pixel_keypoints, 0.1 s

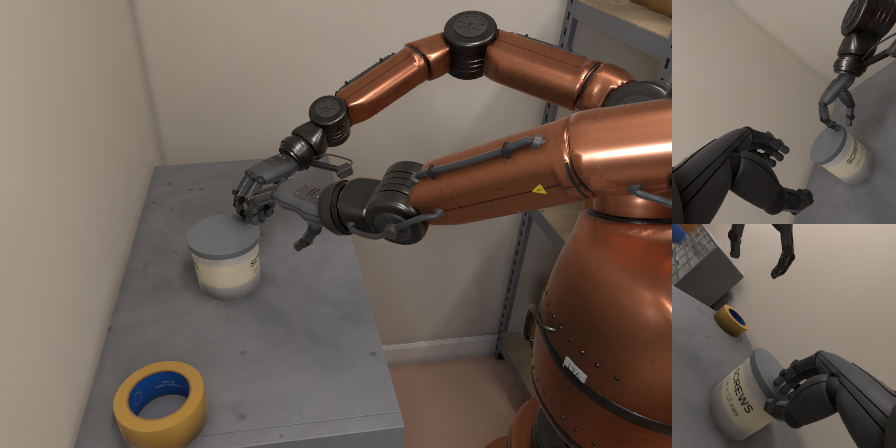R -136 -13 940, -35 91 22, -66 -6 -75, 17, tips 12 25 104, 18 54 105, 3 54 105, -10 54 102. L -73 6 757, -42 57 71, 72 68 -12, 50, tips 13 -8 104, 18 -71 105, 3 -71 105, -11 -71 102. Camera 617, -1 -83 -55

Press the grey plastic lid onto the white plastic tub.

R440391498426491501408489496t500500500i500500500m500500500r500500500 L480421500463529500430480499t500501500i500500500m500500500r500500500
